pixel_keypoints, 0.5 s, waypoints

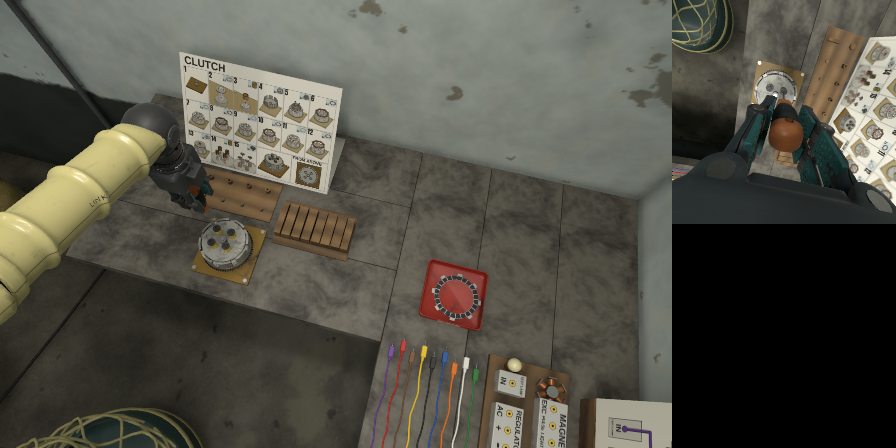R -291 -58 897, 1 38 92, 30 -88 36, 31. Base. Camera 1071, 0 -40 -91

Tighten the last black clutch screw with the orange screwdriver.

R342409503363458509357450494 B500500500
